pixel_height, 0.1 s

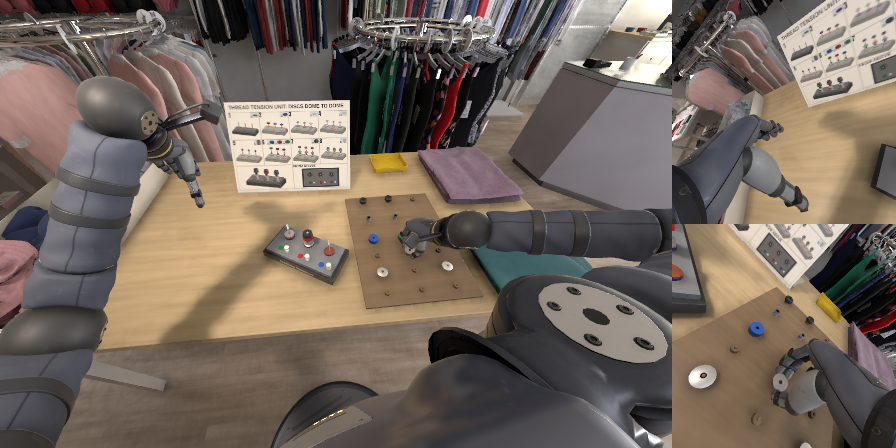R 209 512 371, 0 100 0, -24 0 97, 23, tips 15 27 125, 24 65 126, 6 65 125, -10 40 65, -22 40 58. L -305 306 391, 0 100 0, 47 0 -88, 96, tips 15 12 123, 21 -106 124, 4 -106 125, -13 -107 122, -28 -104 102. Base. Camera 544, 0 74 67, 100 0 0

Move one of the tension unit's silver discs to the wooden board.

R409249029500500500498t500502500i500499500m500499499r500500500l500500500 L196185237 B500500500
